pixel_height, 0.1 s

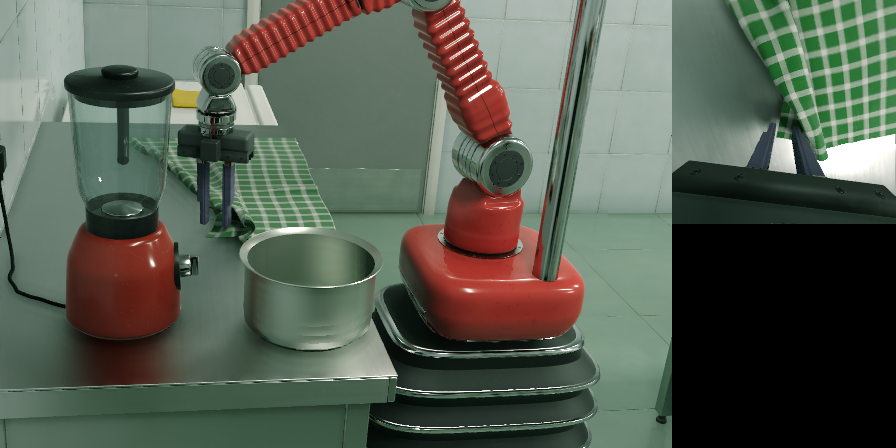R -174 661 1598, 2 100 -1, 98 -2 -19, 30. Camera 693, 3 38 92, 100 -7 0

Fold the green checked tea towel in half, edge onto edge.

R215220026501501500500
